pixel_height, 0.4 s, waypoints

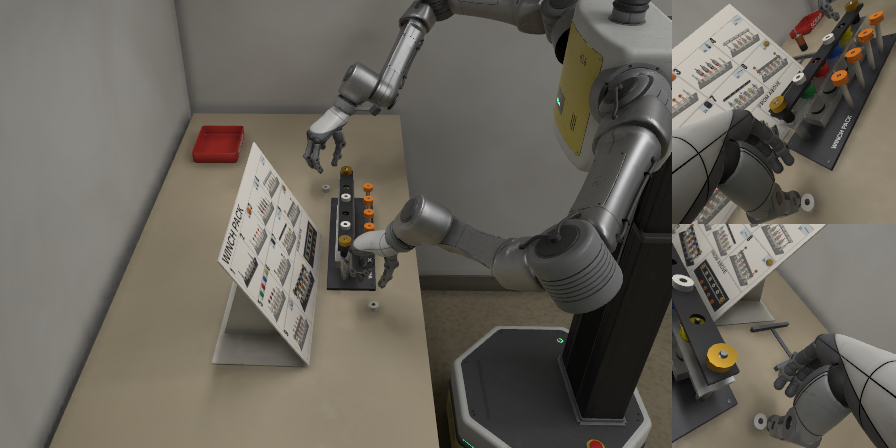R -27 897 1486, 1 100 0, -88 0 -48, 30, tips 15 27 134, 26 74 136, 6 74 135, -11 44 71. L 74 908 1044, -1 100 0, 85 1 -52, 30, tips 15 -28 134, 26 -74 135, 7 -74 135, -11 -43 71. Base. Camera 988, 0 59 81, 100 0 0

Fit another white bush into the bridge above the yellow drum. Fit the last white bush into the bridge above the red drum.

R325180034500500501501t500500500i500499499m500500500r500500499 L373296034500500499499t500499500m500500500r500500499 B500500500
